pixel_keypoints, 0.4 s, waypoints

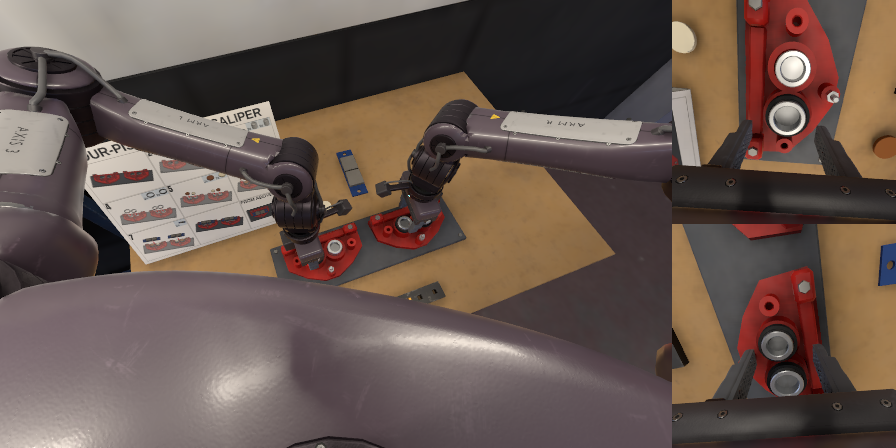R 178 -20 688, 0 42 91, -23 -88 41, 60. L -64 62 648, 0 42 91, 34 85 -40, 66. Base. Camera 697, 0 -43 -90

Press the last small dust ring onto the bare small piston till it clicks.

R593409524572472521586434519 L411508466432566471422515472 B500500500
